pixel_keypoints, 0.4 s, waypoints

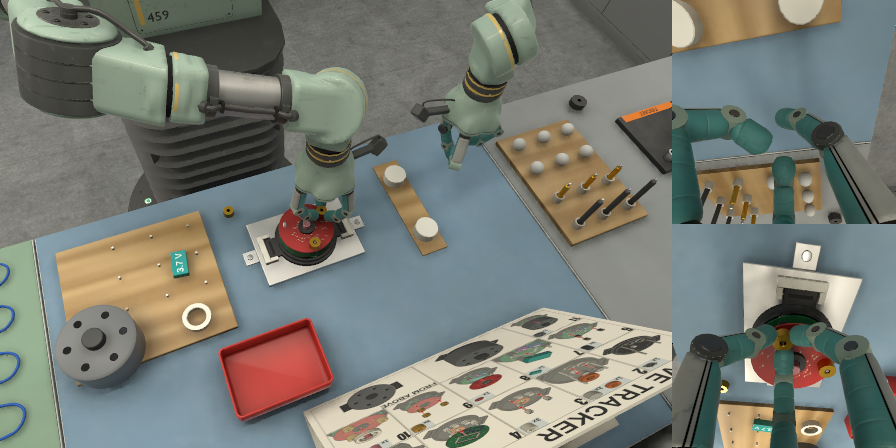R -24 -23 780, -9 51 86, 1 86 -51, 13, tips 0 -16 146, 13 7 146, -11 6 146. L 204 -124 840, -8 51 86, -69 -65 32, 9, tips 0 0 147, 16 -10 108, -16 -10 109. Base. Camera 721, 8 -51 -86

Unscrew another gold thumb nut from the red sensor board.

R490406492486467489485482497t500500500i500499500m501500500 L637319500608384501622401499t500500500i500500500m500500501 B500500500
